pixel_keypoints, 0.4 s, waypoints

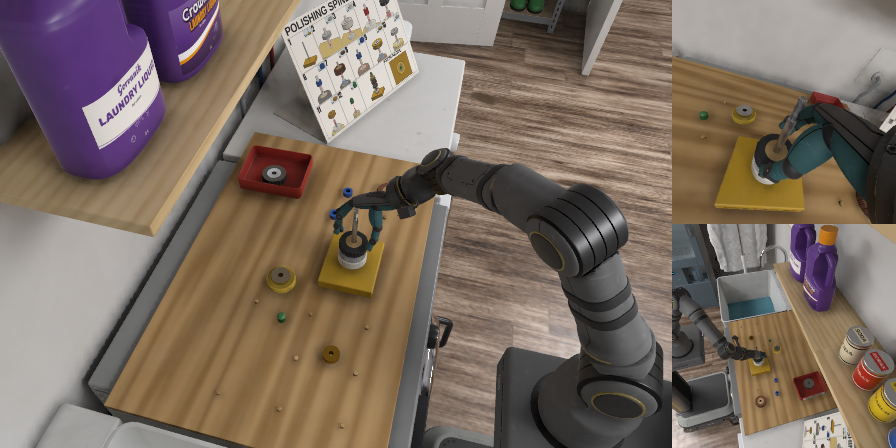R 36 24 1012, -28 85 45, -81 -46 36, 57, tips 13 5 104, 20 75 106, 5 75 105. Base. Camera 902, 3 -64 -76

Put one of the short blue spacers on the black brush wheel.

R542372422541482423500449430t500492500i500506500m500506500 B500500500
